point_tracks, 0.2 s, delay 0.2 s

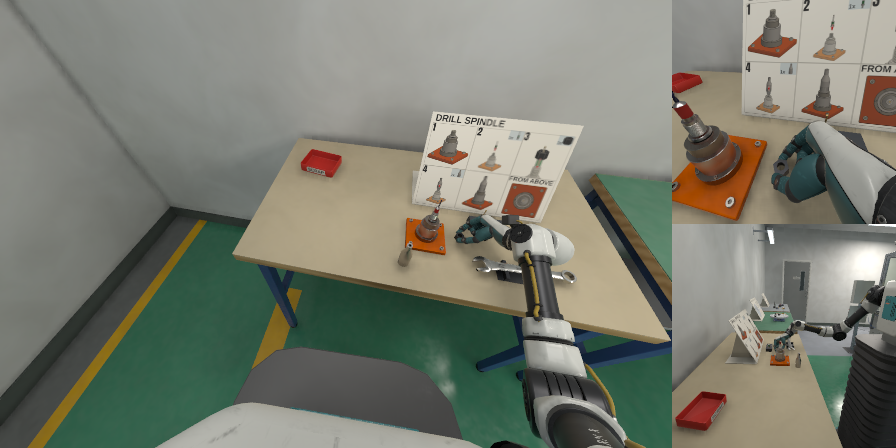R 386 36 745, -58 36 73, 30 -74 60, 8, tips 15 30 124, 16 62 125, 7 45 63, -10 43 56, -22 42 50. Base. Camera 628, -1 -63 -78
0: (501.8, 220.5, 0.657)
1: (459.7, 238.1, 0.736)
2: (459.6, 231.0, 0.753)
3: (0.015, 0.030, 0.124)
4: (0.016, 0.062, 0.125)
5: (0.007, 0.045, 0.063)
6: (-0.010, 0.043, 0.056)
7: (-0.022, 0.042, 0.050)
base: (0.000, 0.000, 0.000)

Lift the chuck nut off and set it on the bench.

0: (499.9, 222.8, 0.664)
1: (458.4, 238.9, 0.746)
2: (458.4, 233.9, 0.758)
3: (0.017, 0.043, 0.120)
4: (0.018, 0.050, 0.121)
5: (0.007, 0.044, 0.063)
7: (-0.021, 0.041, 0.051)
